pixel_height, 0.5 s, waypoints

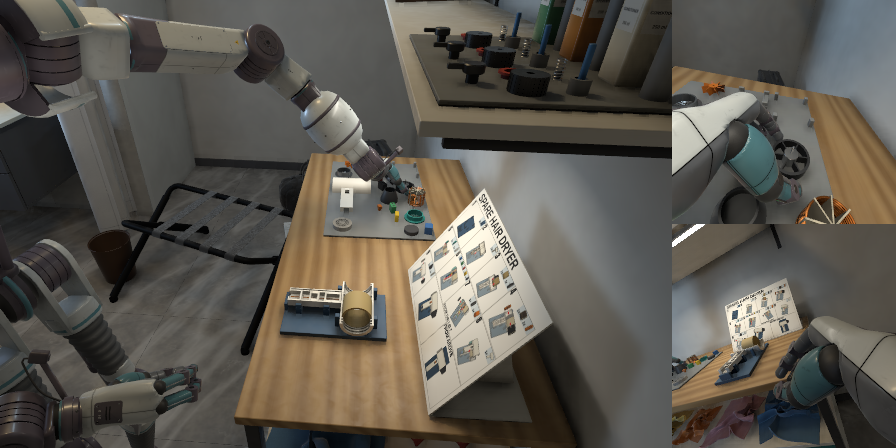R -271 661 481, 40 50 77, 92 -25 -32, 6, tips 22 45 153, 30 71 155, 6 71 154. L 245 699 1303, 66 74 14, 21 0 -98, 48, tips 22 -12 153, 21 -105 155, 9 -54 93. Base. Camera 728, 1 56 83, 100 -2 0

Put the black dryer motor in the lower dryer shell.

R182374067500499499501t500501499i500500500m500500500 L400184030501500500489t500492500i500506500m500500500 B499501500
